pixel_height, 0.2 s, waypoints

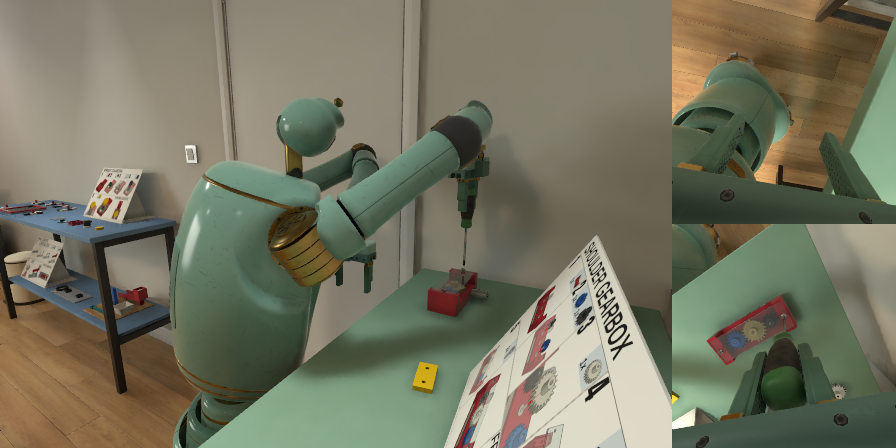R 328 170 931, 0 100 1, 78 -1 63, 29. L 37 370 916, -1 100 1, 82 1 -57, 75. Base. Camera 399, 0 22 98, 100 2 0

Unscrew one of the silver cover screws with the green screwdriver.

R466210217500545500491 L352283030499501499500
